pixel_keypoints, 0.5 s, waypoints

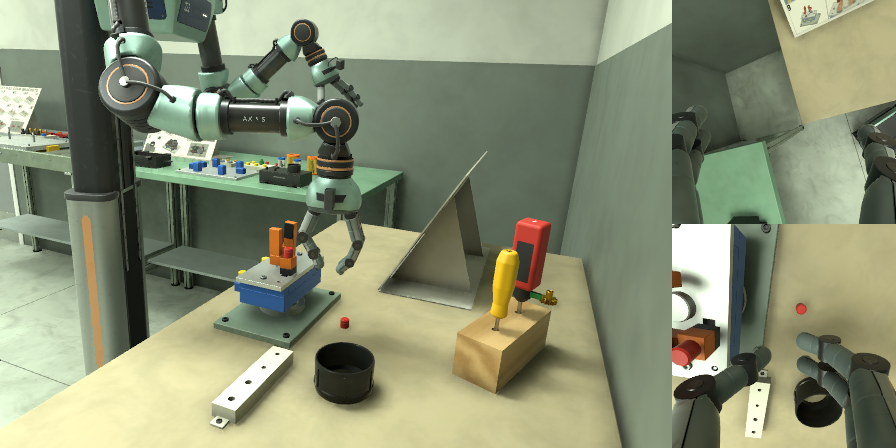R -9 63 818, -5 96 28, 98 9 -15, 21, tips 0 -20 145, 12 19 147, -12 19 147. L 14 -325 1395, 43 87 25, -64 49 -59, 126, tips 0 75 145, 12 -74 147, -12 -74 147. Base. Camera 418, 5 -96 -28

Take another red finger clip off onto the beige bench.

R458398503443505485468501522t500500500i500500500m500500500 L486272500487345500519318500 B500500500
